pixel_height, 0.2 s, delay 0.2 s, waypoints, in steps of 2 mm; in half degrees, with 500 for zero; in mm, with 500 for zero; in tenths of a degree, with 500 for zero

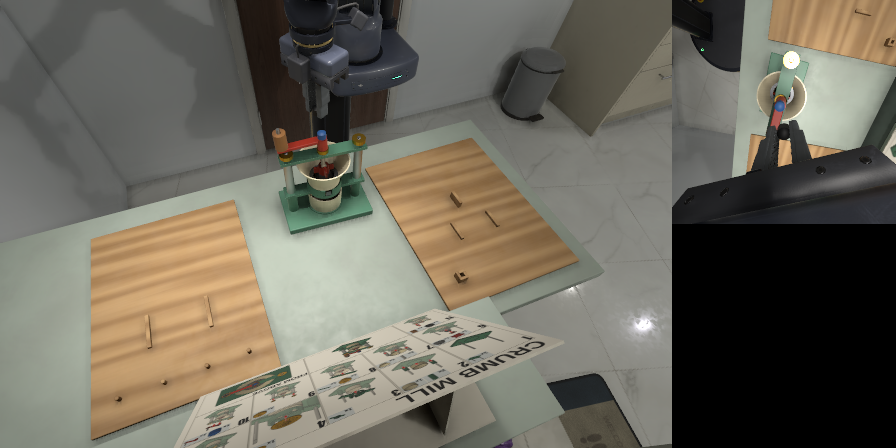R -34 431 566, 1 100 2, 75 0 -66, 17. Base. Camera 1582, 0 82 58, 100 0 0

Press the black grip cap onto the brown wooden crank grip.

R279113572500490498483 B500500500
